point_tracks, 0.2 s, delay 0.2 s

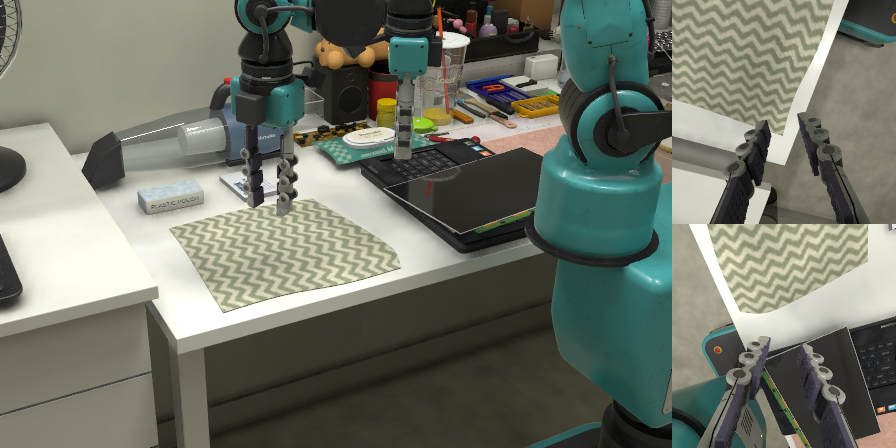R 98 -124 1326, -2 88 47, 4 -47 88, 34. L -87 -37 1194, -1 88 47, 85 26 -46, 34. Camera 672, 2 -88 -47
0: (406.2, 59.4, 1.269)
1: (402.3, 145.8, 1.302)
2: (401.4, 131.5, 1.350)
10: (267.1, 109.1, 1.137)
11: (285.9, 199.8, 1.181)
12: (252.5, 189.7, 1.206)

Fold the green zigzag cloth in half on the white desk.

0: (383.3, 122.3, 1.221)
1: (386.1, 210.5, 1.254)
2: (373.9, 194.1, 1.300)
10: (244.5, 162.3, 1.141)
11: (259.0, 253.4, 1.179)
12: (235.6, 237.6, 1.215)
